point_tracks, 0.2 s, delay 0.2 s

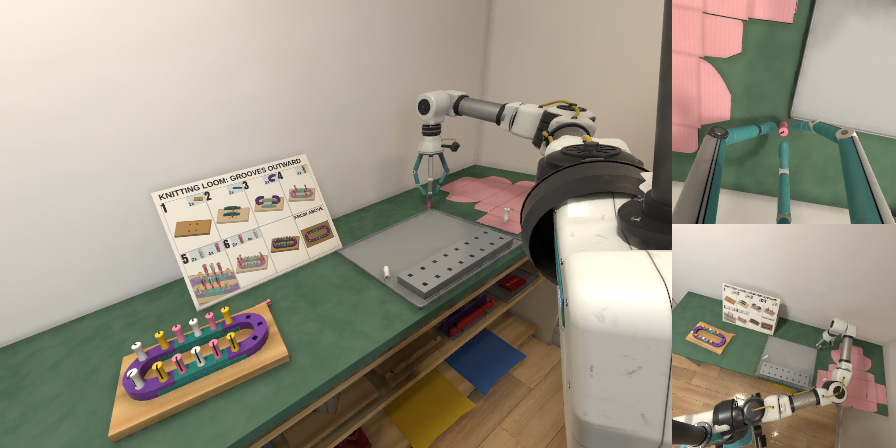R 325 -104 1070, 11 89 44, -96 21 -19, 27, tips 0 -20 200, 17 10 200, -17 10 200. Base. Camera 1271, -11 -89 -44
0: (429.6, 159.0, 1.017)
1: (434.8, 191.6, 1.075)
2: (422.6, 194.2, 1.066)
3: (0.000, -0.020, 0.200)
4: (0.017, 0.010, 0.200)
5: (-0.017, 0.010, 0.200)
base: (0.000, 0.000, 0.000)

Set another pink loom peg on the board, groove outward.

0: (428.9, 164.3, 1.027)
1: (432.2, 196.7, 1.083)
2: (423.8, 198.6, 1.077)
3: (0.000, -0.012, 0.200)
4: (0.011, 0.006, 0.200)
5: (-0.011, 0.006, 0.200)
